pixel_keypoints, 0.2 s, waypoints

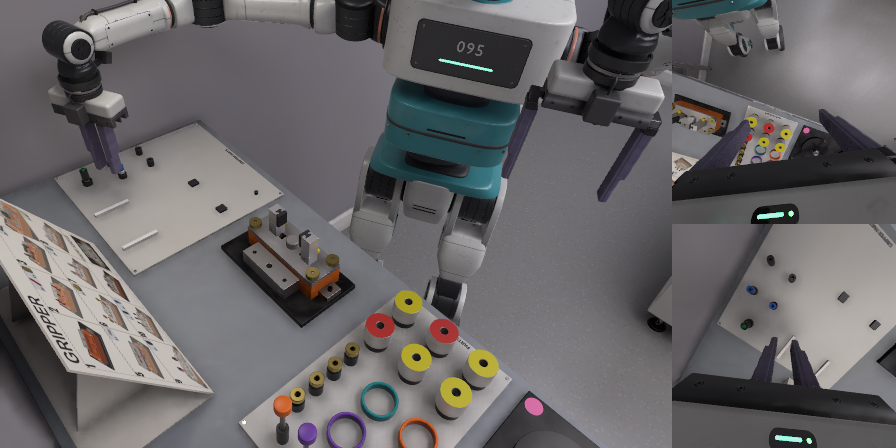R -469 -123 1012, -7 70 71, 95 27 -17, 25. L 323 -66 723, -8 70 71, 95 26 -15, 128. Base. Camera 1613, 8 -70 -71

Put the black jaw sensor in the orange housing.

R237328520246396520262406517 B500500500
